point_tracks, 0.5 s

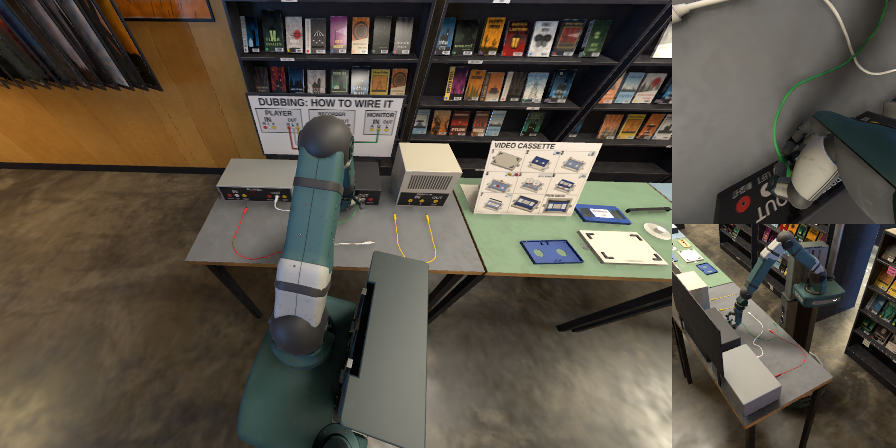R 88 -87 983, 63 -6 77, -68 43 59, 6, tips 18 32 106, 18 62 108, 6 43 74. Base. Head -75 52. Camera 750, 0 -62 -78
0: (338.0, 203.0, 0.890)
1: (357.2, 201.8, 0.975)
2: (352.9, 204.6, 0.991)
3: (0.018, 0.032, 0.106)
4: (0.018, 0.062, 0.108)
5: (0.006, 0.043, 0.074)
base: (0.000, 0.000, 0.000)
head: (-1.302, 0.899)

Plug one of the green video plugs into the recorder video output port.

0: (338.1, 204.7, 0.888)
1: (357.0, 202.3, 0.974)
2: (353.0, 205.0, 0.988)
3: (0.018, 0.034, 0.106)
4: (0.018, 0.060, 0.108)
5: (0.006, 0.043, 0.073)
head: (-1.299, 0.899)
